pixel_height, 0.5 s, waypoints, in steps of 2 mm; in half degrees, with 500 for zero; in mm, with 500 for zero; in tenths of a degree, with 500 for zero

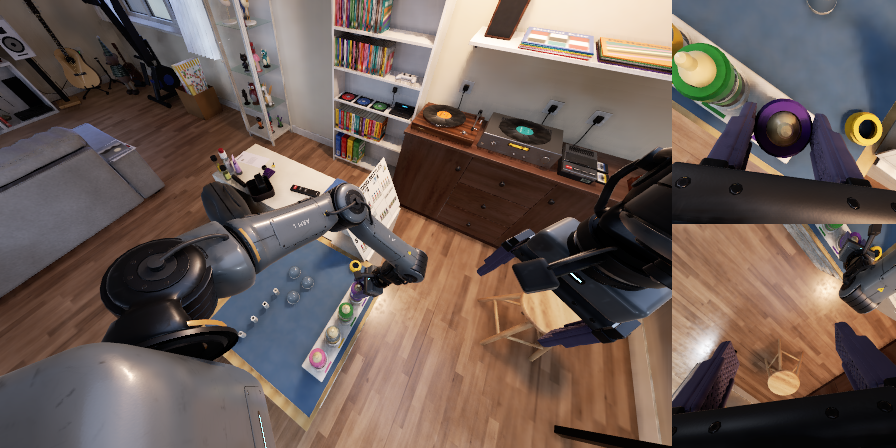R 253 312 97, 0 100 0, -42 0 91, 94. L 84 836 302, -48 88 6, 12 0 99, 53. Base. Camera 1737, 0 81 58, 100 0 0

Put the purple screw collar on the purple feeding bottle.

R518298712 L357288446500500501490 B500500500
